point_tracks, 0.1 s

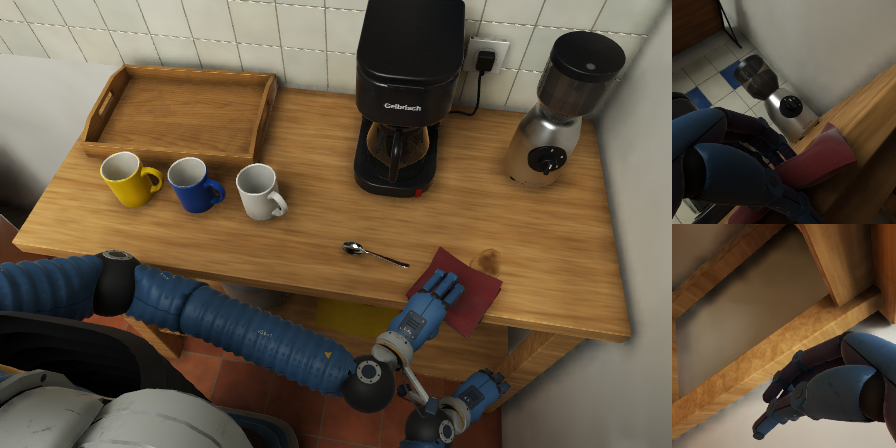R 314 367 1010, 41 37 83, 70 -72 -2, 15, tips 15 27 144, 23 56 142, 6 56 142, -11 57 138. L 203 154 875, 47 -7 88, -41 86 29, 59, tips 15 -5 143, 23 -79 142, 6 -79 142, -11 -80 138. Camera 1667, -2 -55 -84
0: (470.3, 388.1, 0.911)
1: (474.2, 398.1, 1.011)
2: (485.5, 386.8, 1.010)
3: (0.015, 0.027, 0.144)
4: (0.023, 0.056, 0.142)
5: (0.006, 0.056, 0.142)
6: (-0.011, 0.057, 0.138)
10: (423.3, 321.7, 0.769)
11: (433.0, 322.0, 0.886)
12: (453.3, 288.0, 0.863)
13: (0.015, -0.005, 0.143)
14: (0.023, -0.079, 0.142)
15: (0.006, -0.079, 0.142)
16: (-0.011, -0.080, 0.138)

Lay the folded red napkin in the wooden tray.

0: (470.4, 388.1, 0.910)
1: (474.2, 398.2, 1.011)
2: (485.5, 386.8, 1.010)
3: (0.015, 0.026, 0.144)
4: (0.023, 0.057, 0.142)
10: (422.8, 322.4, 0.766)
11: (433.4, 321.3, 0.883)
12: (452.9, 288.7, 0.860)
13: (0.015, -0.007, 0.143)
14: (0.023, -0.077, 0.142)
15: (0.006, -0.077, 0.142)
16: (-0.011, -0.078, 0.138)
